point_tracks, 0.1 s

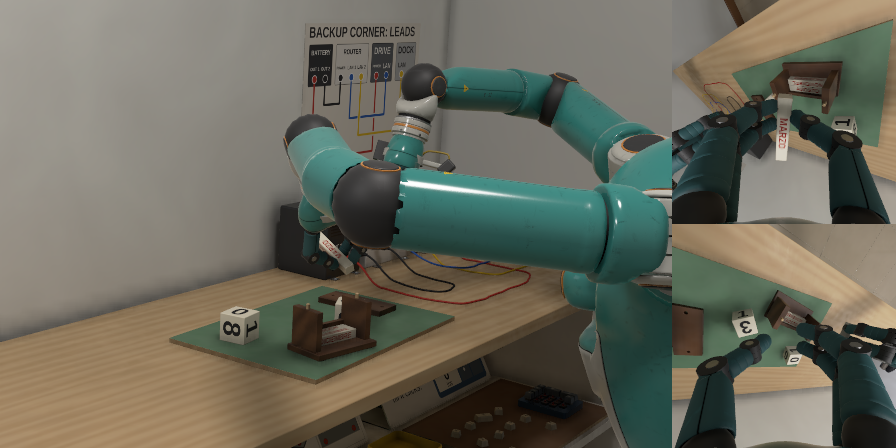R 74 6 1755, -28 96 -7, -14 -11 -98, 27, tips 0 -23 145, 12 22 146, -12 22 147. L 6 48 1648, 16 67 72, -81 51 -29, 10, tips 0 14 145, 12 -13 147, -12 -13 146. Camera 564, 5 -98 -21
0: (403.3, 153.9, 1.763)
1: (383.9, 228.6, 1.778)
2: (380.8, 225.4, 1.732)
3: (0.000, -0.023, 0.145)
4: (0.012, 0.022, 0.146)
5: (-0.012, 0.022, 0.147)
10: (325.3, 199.6, 1.561)
11: (330.8, 260.9, 1.643)
12: (347.4, 250.4, 1.652)
13: (0.000, 0.014, 0.145)
14: (0.012, -0.013, 0.147)
15: (-0.012, -0.013, 0.146)

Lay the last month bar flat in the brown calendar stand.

0: (413.3, 161.2, 1.767)
1: (401.9, 234.7, 1.802)
2: (401.5, 237.5, 1.755)
5: (-0.012, 0.021, 0.146)
10: (331.2, 195.5, 1.573)
11: (334.3, 260.7, 1.648)
12: (347.1, 256.8, 1.651)
13: (0.000, 0.003, 0.141)
14: (0.012, -0.004, 0.143)
15: (-0.012, -0.005, 0.143)
